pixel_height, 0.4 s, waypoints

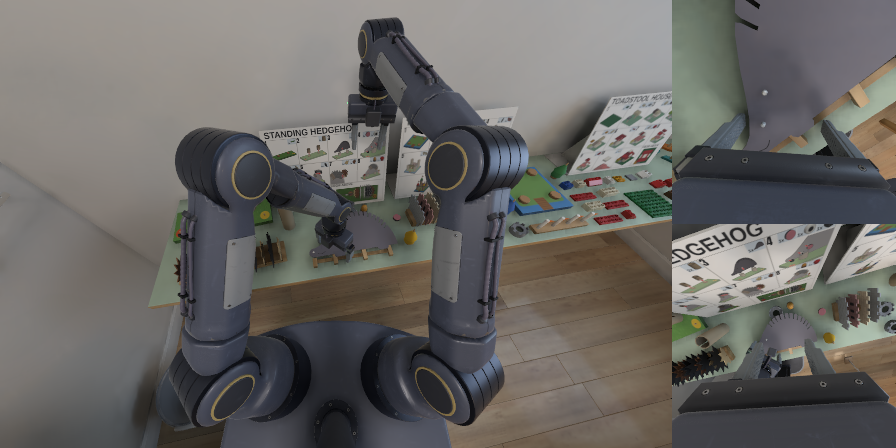R 84 371 529, 0 100 0, 100 0 0, 58. L -6 663 368, 0 100 0, 80 0 -61, 110. Base. Head 0 54. Camera 683, 0 82 58, 100 0 0

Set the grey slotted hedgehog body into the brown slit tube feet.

R366143312 L333248021500500499463 B500500500 E500500
